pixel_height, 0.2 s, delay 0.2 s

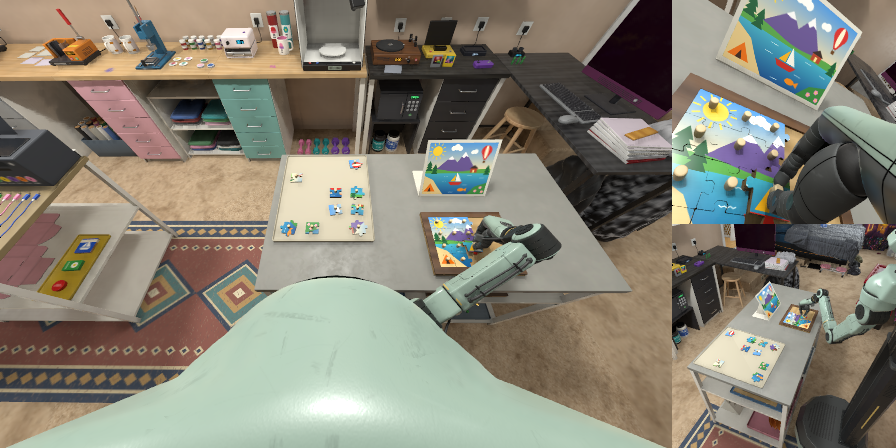R 486 702 371, 0 100 0, 34 0 94, 0, tips 20 42 148, 22 67 150, 8 54 76, -14 51 67. Base. Head 0 57. Camera 754, -1 84 54, 100 1 0

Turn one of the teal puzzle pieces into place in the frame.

R476241052500495500501t501511497i502489496m500499500r500499501 B500500500
